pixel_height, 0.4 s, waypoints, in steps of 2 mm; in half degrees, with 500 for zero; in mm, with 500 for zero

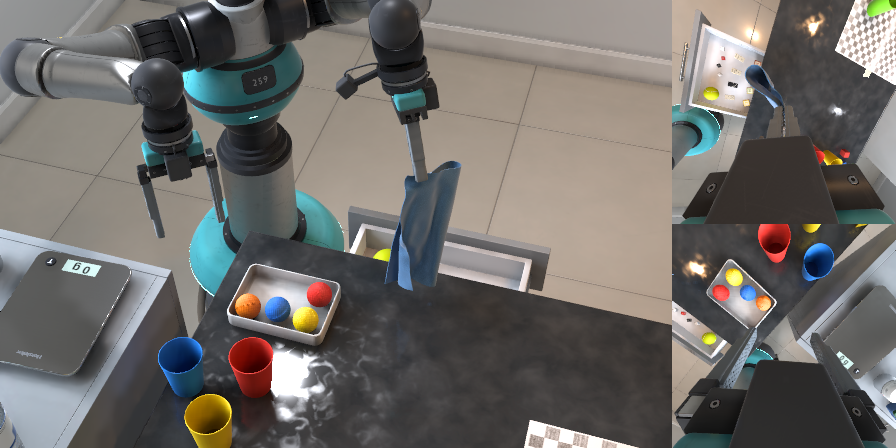R -250 972 941, 6 98 -17, -95 0 -32, 80. L 93 914 976, 16 95 -25, 12 -27 -96, 3. Camera 1923, -2 72 69, 100 3 0

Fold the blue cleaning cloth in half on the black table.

R189220476500500500500 L420170504500500500503
